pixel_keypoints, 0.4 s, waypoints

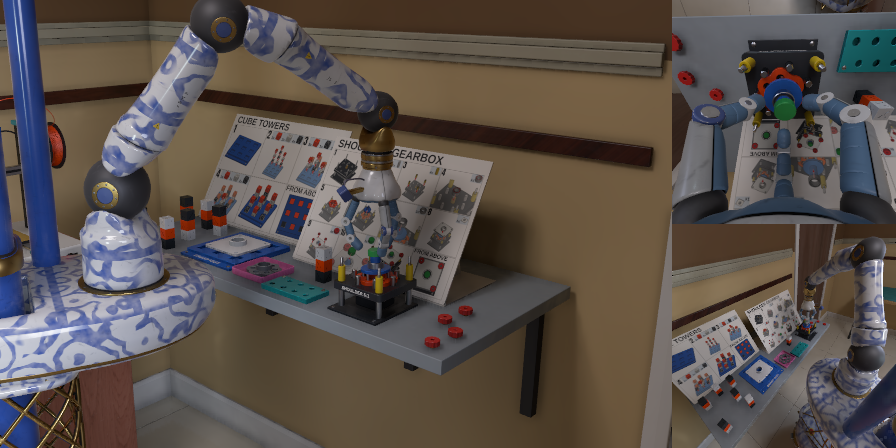R 75 38 1478, 0 96 28, -29 -27 92, 49, tips 0 -33 146, 28 16 146, -28 16 146. Base. Camera 583, 0 -96 -28

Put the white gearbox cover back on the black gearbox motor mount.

R512402530518499528507485530t500497500i502501500m497502500
